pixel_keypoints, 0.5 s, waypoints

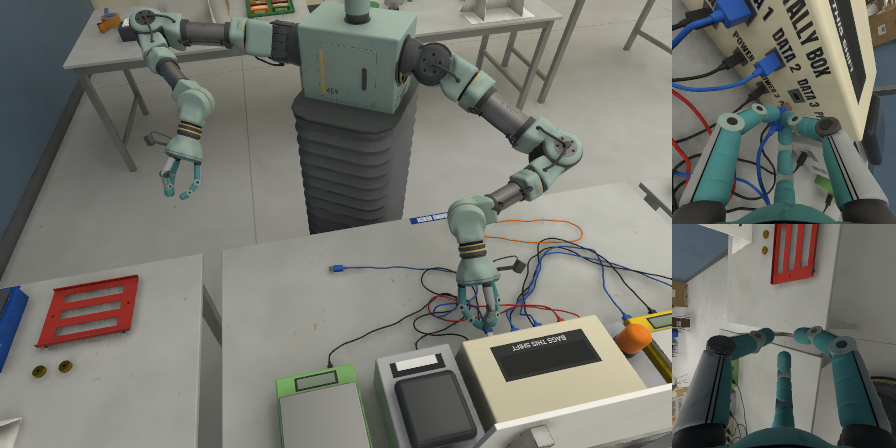R -427 -84 1044, -26 96 6, 28 2 96, 27, tips 0 -21 146, 19 11 147, -18 11 147. L 339 221 886, 18 98 -6, 7 -7 -99, 6, tips 0 4 145, 13 -6 145, -13 -6 145. Base. Camera 934, -4 -66 -75

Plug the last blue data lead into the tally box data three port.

R350385500 L639568504652648501648646494t500496498i469509479m531508479 B500500500
